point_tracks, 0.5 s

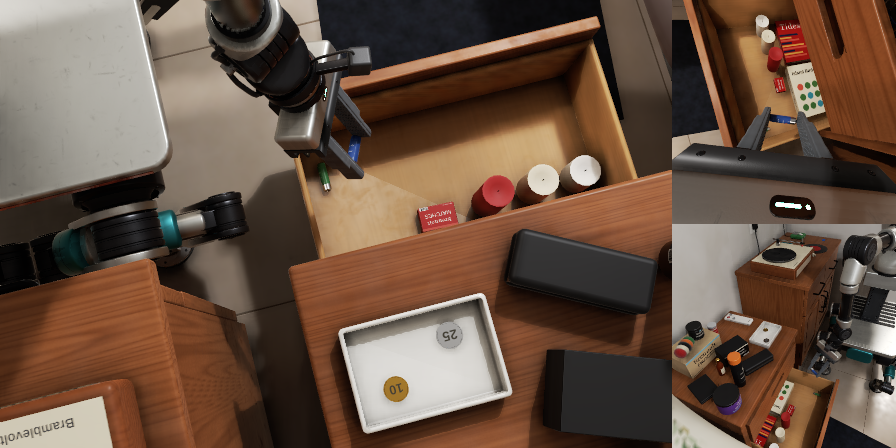R 26 -96 1016, 40 35 85, -17 94 -30, 49. Camera 1376, 0 -16 -99
0: (316.6, 106.8, 0.914)
1: (359.2, 126.3, 1.026)
2: (350.8, 174.0, 1.005)

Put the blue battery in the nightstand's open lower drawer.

0: (320.0, 134.2, 1.034)
1: (342.7, 135.9, 1.153)
2: (348.9, 174.3, 1.141)
